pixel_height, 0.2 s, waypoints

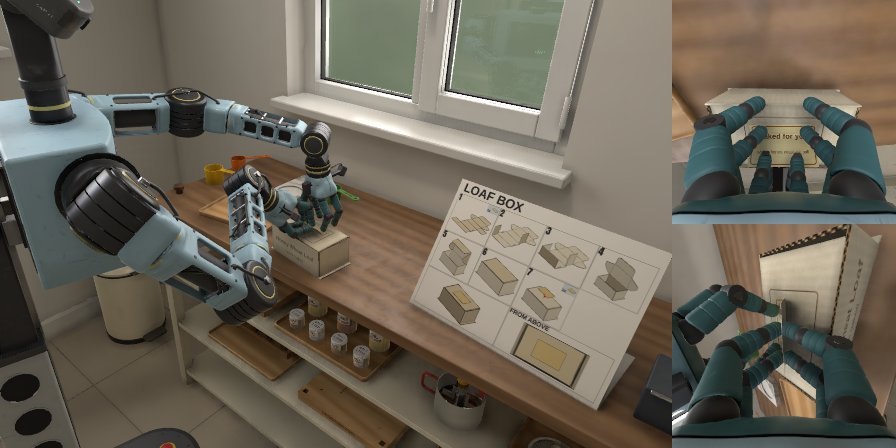R -65 618 1113, 57 68 45, -51 73 -46, 0, tips 18 -8 128, 19 5 128, -19 6 128, -19 -6 128. L -24 626 1147, 6 100 5, 69 0 -73, 39, tips 18 28 131, 19 -27 131, -19 -27 130, -19 27 130. Base. Camera 718, 1 48 87, 100 -2 0

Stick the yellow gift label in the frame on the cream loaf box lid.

R304222103t500498500i500502500m500502500r500498500 L320222084501500500501t500500500i500500500m500499501r500501501 B500500500
